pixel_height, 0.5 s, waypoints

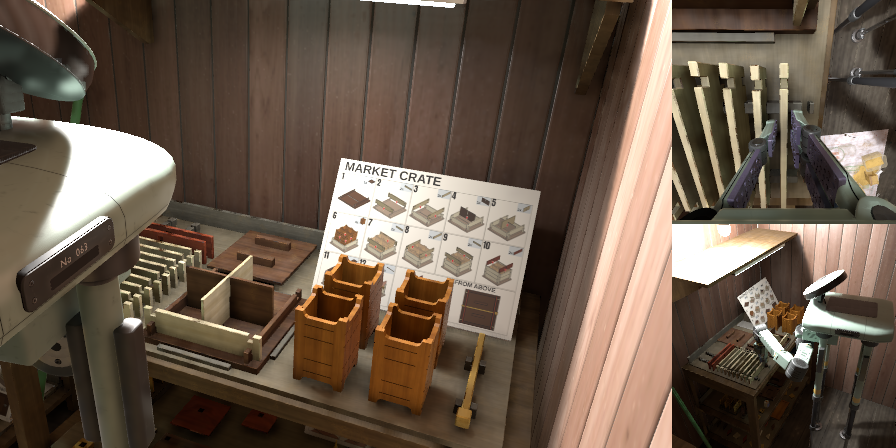R -420 600 951, 0 100 0, -34 0 -94, 18. Base. Camera 663, 2 41 91, 100 -6 0

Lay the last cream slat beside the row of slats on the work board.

R104273112500500500505 B500500500
